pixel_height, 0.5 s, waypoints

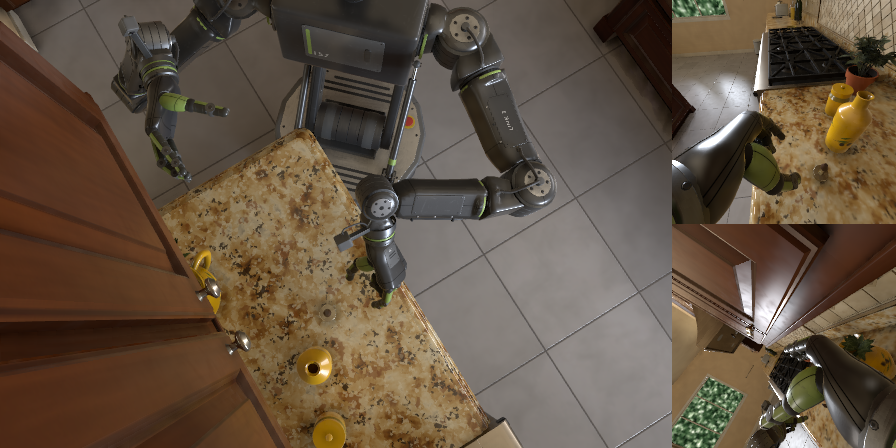R -227 964 277, 84 -13 -52, -53 -1 -85, 96, tips 15 -12 123, 21 106 124, 4 106 125, -13 107 122, -28 104 102. L 42 1225 49, -41 84 -36, -68 -2 73, 38, tips 15 -10 124, 15 -83 125, 6 -44 75, -10 -40 66, -21 -39 60. Camera 1372, -1 99 15, 100 1 0

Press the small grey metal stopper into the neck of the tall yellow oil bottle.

R200140408500500500500 L345301058514507480501t500500500i500500500m500500500l500500500
